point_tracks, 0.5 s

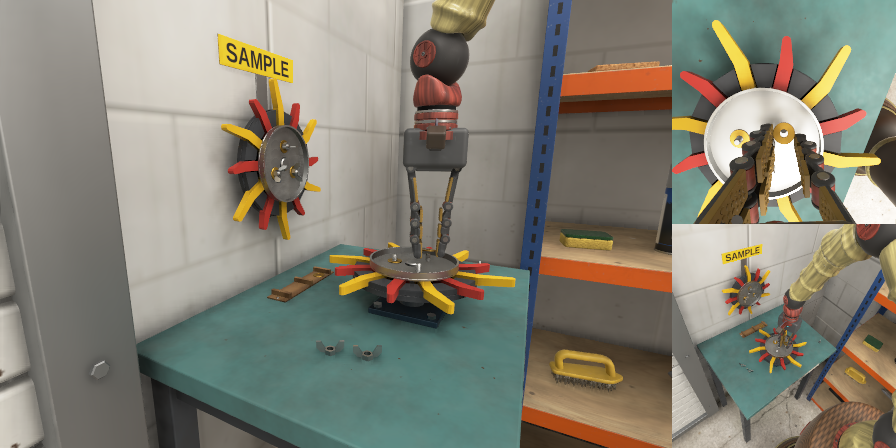R 150 31 581, 0 98 21, 98 4 -19, 22. Base. Camera 260, 0 -98 -21
0: (432.1, 167.1, 0.556)
1: (414.8, 241.7, 0.585)
2: (441.7, 242.9, 0.577)
base: (0.000, 0.000, 0.000)

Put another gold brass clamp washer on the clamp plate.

0: (423.9, 168.8, 0.552)
1: (412.6, 241.2, 0.596)
2: (434.6, 245.1, 0.571)
